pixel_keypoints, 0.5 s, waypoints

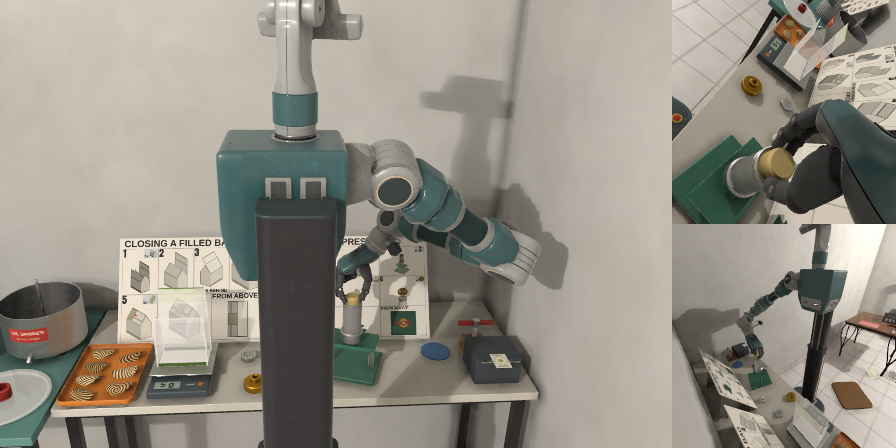R 42 183 1424, 0 92 38, -100 3 -8, 30, tips 16 23 124, 24 67 126, 6 68 125, -10 43 56, -22 42 51. Base. Camera 1688, 2 -93 -38

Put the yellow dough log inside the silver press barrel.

R516543500522606500509607501t500503500i499498499m500498500r500500500l500500500
